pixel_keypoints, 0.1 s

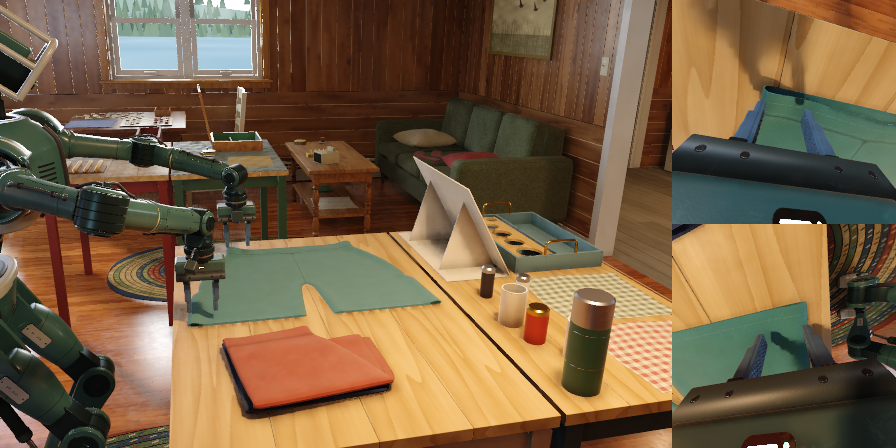R -316 193 1453, -2 95 32, -97 6 -22, 50. L -300 56 1869, -1 95 31, 97 -6 23, 50. Base. Camera 1462, 1 -95 -31

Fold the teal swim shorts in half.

R365554501382621501353625501 L400473501 B500500500
